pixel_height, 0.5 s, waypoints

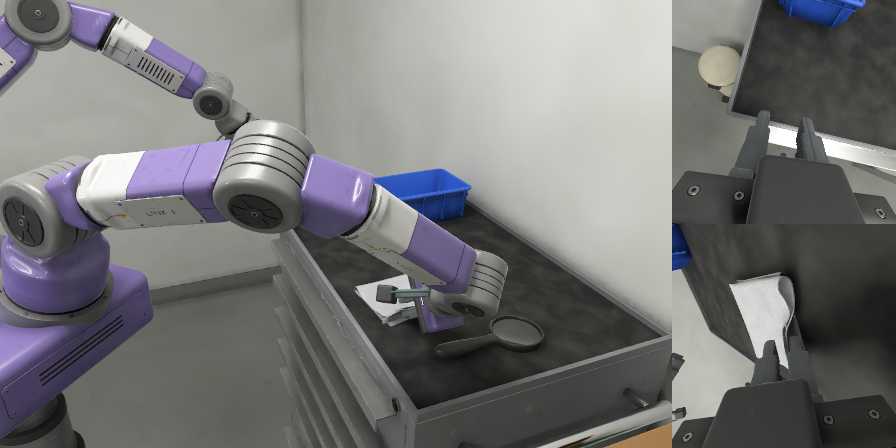R 118 517 757, -25 64 73, 21 77 -61, 14. L -114 413 1082, 52 82 24, 42 0 -91, 30. Camera 547, 0 44 90, 100 1 0

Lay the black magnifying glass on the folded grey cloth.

R433293079489500495511 L282176134
